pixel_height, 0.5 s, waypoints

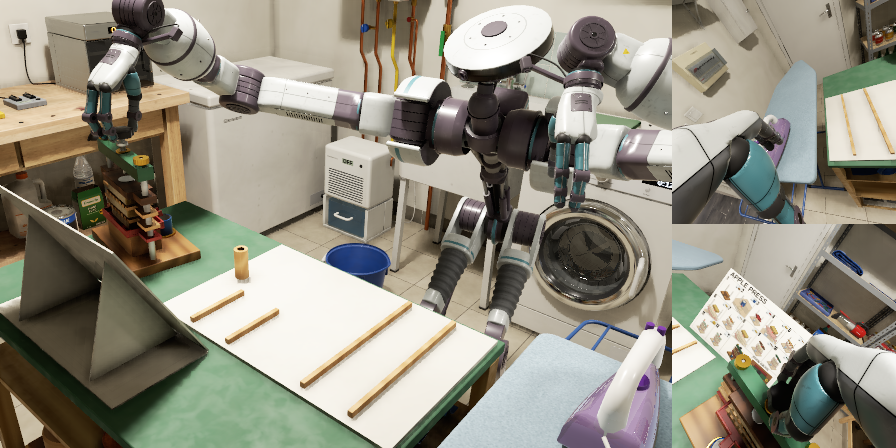R -448 388 1230, 1 100 1, -47 2 -88, 45, tips 22 26 153, 34 92 155, 9 91 154. L 412 398 997, 0 100 0, 18 0 98, 119, tips 21 14 152, 30 -130 154, 6 -130 154. Camera 684, 1 44 90, 100 -3 0

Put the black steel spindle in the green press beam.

R119127296499608502501t499500500i500501500m500501500 L558183286
